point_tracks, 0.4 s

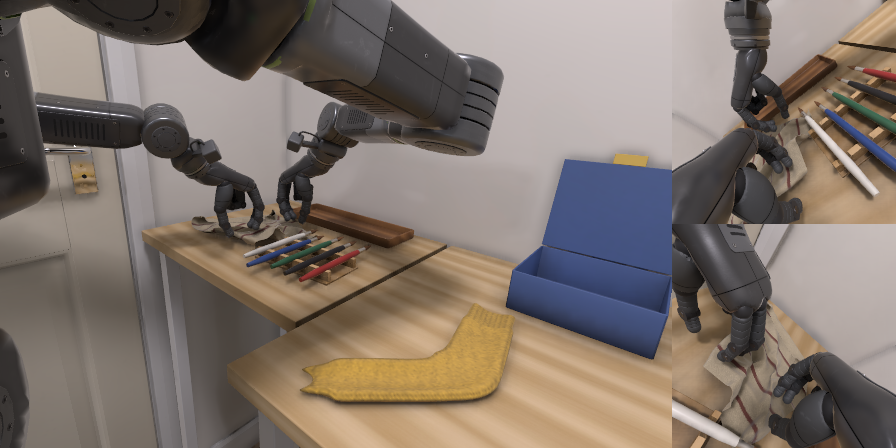R -86 -17 806, -3 95 31, -77 -22 60, 19, tips 15 30 124, 24 64 125, 7 64 125, -10 40 66, -22 39 59. L -184 5 728, 4 93 37, -68 29 -67, 38, tips 15 -20 125, 24 -73 126, 6 -74 126, -10 -40 66, -22 -39 60. Base. Camera 273, 3 -95 -30
0: (294.8, 159.0, 0.769)
1: (301.5, 216.8, 0.794)
2: (288.7, 213.1, 0.817)
3: (0.015, 0.030, 0.124)
4: (0.024, 0.064, 0.125)
5: (0.007, 0.064, 0.125)
6: (-0.010, 0.040, 0.066)
7: (-0.022, 0.039, 0.059)
10: (232.0, 164.7, 0.684)
11: (227.6, 230.0, 0.708)
12: (252.7, 221.1, 0.748)
13: (0.015, -0.020, 0.125)
14: (0.024, -0.073, 0.126)
15: (0.006, -0.074, 0.126)
16: (-0.010, -0.040, 0.066)
17: (-0.022, -0.039, 0.060)
base: (0.000, 0.000, 0.000)

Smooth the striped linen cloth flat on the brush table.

0: (293.5, 168.3, 0.776)
1: (300.2, 225.2, 0.801)
2: (287.6, 221.3, 0.824)
7: (-0.021, 0.039, 0.059)
10: (240.4, 175.0, 0.700)
11: (229.5, 238.7, 0.715)
12: (254.4, 232.5, 0.756)
13: (0.015, -0.020, 0.124)
14: (0.025, -0.073, 0.126)
16: (-0.010, -0.040, 0.065)
17: (-0.021, -0.039, 0.059)
